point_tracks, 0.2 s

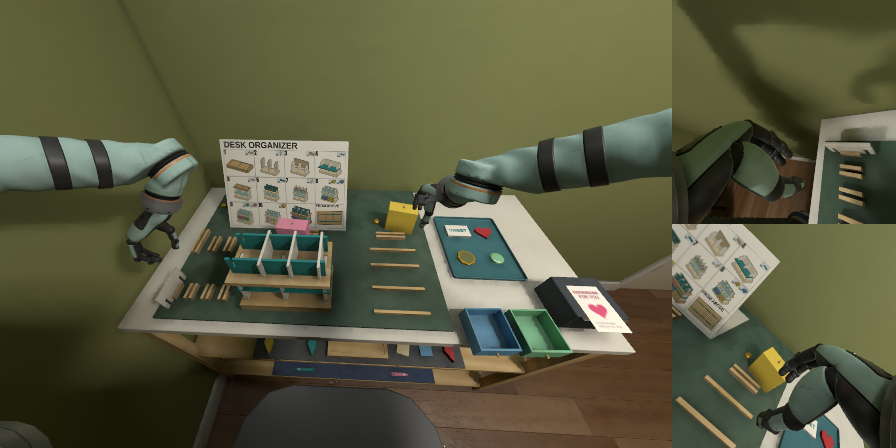R 211 -24 565, -8 68 73, 4 -73 68, 50, tips 13 8 105, 18 70 106, 3 70 106. L -373 58 488, 1 68 73, 70 -53 48, 25, tips 13 -20 104, 18 -58 105, 3 -58 105. Base. Camera 1419, 0 -68 -73
0: (438.8, 173.6, 0.478)
1: (421.9, 223.6, 0.542)
2: (415.9, 204.2, 0.589)
3: (0.013, 0.008, 0.105)
4: (0.018, 0.070, 0.106)
5: (0.003, 0.070, 0.106)
10: (125.4, 209.7, 0.400)
11: (174.6, 243.6, 0.499)
12: (152.5, 255.8, 0.477)
13: (0.013, -0.020, 0.104)
14: (0.018, -0.058, 0.105)
15: (0.003, -0.058, 0.105)
base: (0.000, 0.000, 0.000)

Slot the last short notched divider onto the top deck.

0: (438.9, 173.6, 0.478)
1: (422.0, 223.7, 0.542)
2: (415.9, 204.2, 0.589)
4: (0.017, 0.070, 0.106)
5: (0.003, 0.071, 0.106)
10: (120.4, 212.8, 0.407)
11: (169.8, 246.7, 0.504)
12: (146.9, 256.7, 0.486)
14: (0.017, -0.059, 0.105)
